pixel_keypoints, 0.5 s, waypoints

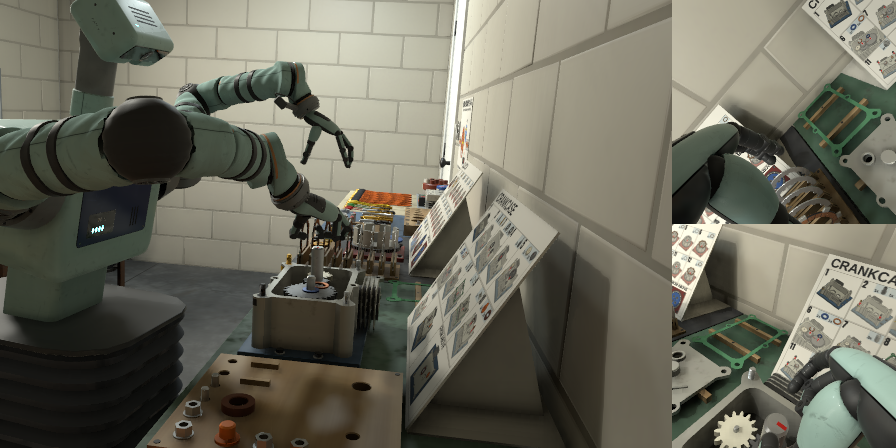R -30 30 1046, -8 74 67, 100 5 7, 27, tips 13 12 90, 13 67 91, 5 37 62. L -23 -140 1349, -6 98 18, -99 -8 11, 81, tips 13 10 103, 18 -89 104, 3 -90 105. Camera 1241, 6 -98 -18

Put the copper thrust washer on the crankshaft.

R487431517473532481496537464t500500500i500500500m500500500 L492325500
